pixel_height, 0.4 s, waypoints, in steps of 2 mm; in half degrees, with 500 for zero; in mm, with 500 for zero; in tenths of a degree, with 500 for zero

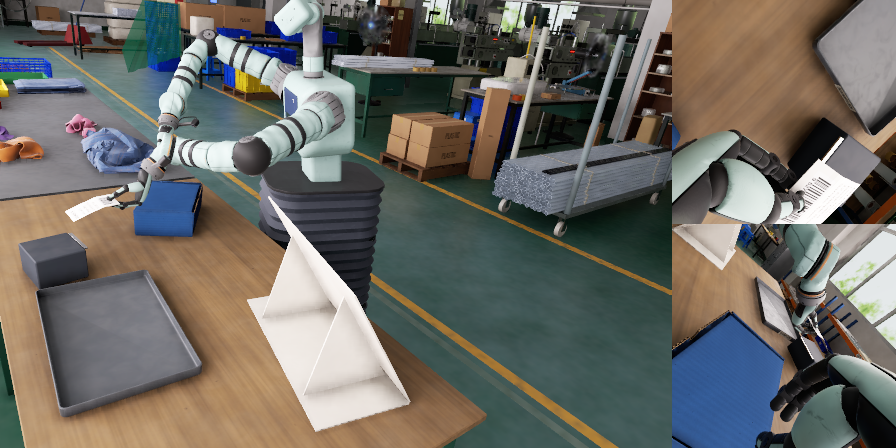R -500 506 1521, -1 99 -17, -4 -17 -98, 20, tips 13 23 104, 18 55 105, 4 56 105. L -524 504 1165, -76 8 -64, -6 -100 -4, 0, tips 13 -36 104, 19 -43 105, 4 -44 105. Base. Camera 1462, 4 40 91, 100 -10 0

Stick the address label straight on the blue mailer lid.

R165160478500500500501t500500500i500501500m500500500 L128189484503513496500t503480491i497512494m500507496 B500500500
